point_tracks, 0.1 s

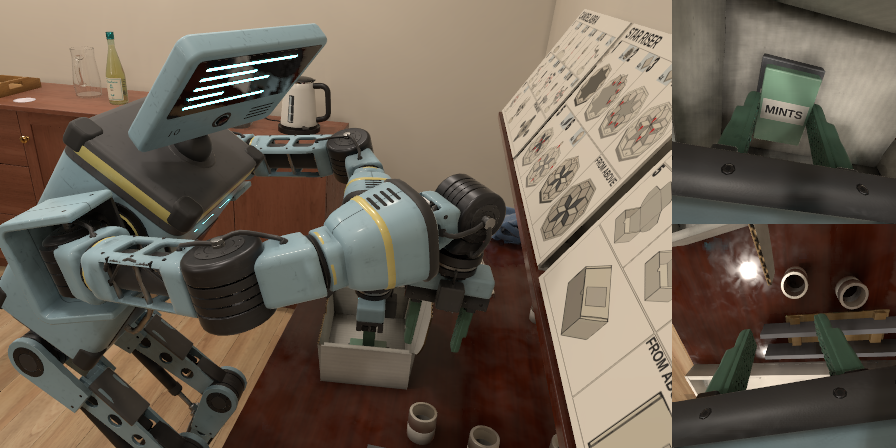R 139 164 769, -14 89 44, 98 17 -4, 56. L 61 230 1003, -3 90 43, 11 -42 90, 44. Base. Camera 669, 4 -90 -43
0: (450.9, 265.6, 0.716)
1: (405.3, 331.8, 0.771)
2: (457.9, 341.3, 0.768)
10: (371.5, 291.1, 0.952)
11: (368.4, 334.9, 1.032)
12: (366.5, 356.4, 0.974)
base: (0.000, 0.000, 0.000)

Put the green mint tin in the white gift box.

0: (450.8, 265.7, 0.716)
1: (405.2, 331.8, 0.771)
2: (457.8, 341.4, 0.768)
10: (371.4, 293.9, 0.954)
11: (368.2, 337.9, 1.033)
12: (366.4, 358.3, 0.978)
